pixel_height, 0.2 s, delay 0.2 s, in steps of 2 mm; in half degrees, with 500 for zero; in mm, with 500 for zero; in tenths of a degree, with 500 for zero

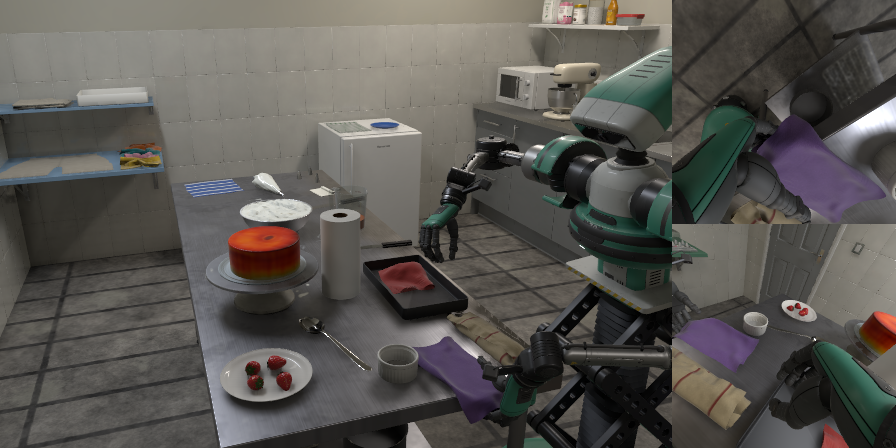R 273 593 1390, 12 94 -33, -84 -8 -54, 26, tips 15 26 124, 21 67 125, 4 67 125, -12 68 122, -28 70 109. L 300 737 1029, -31 34 89, -11 -94 32, 96, tips 15 10 124, 21 -104 124, 3 -104 125, -13 -105 122, -28 -103 103. Base. Camera 1594, 0 34 94, 100 1 0

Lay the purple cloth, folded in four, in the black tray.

R445255501500500500499t500500501i500500500m501500500r500500500l500501500 L487391427500500500472t500485501i500519501m501517500r500516500l500509504
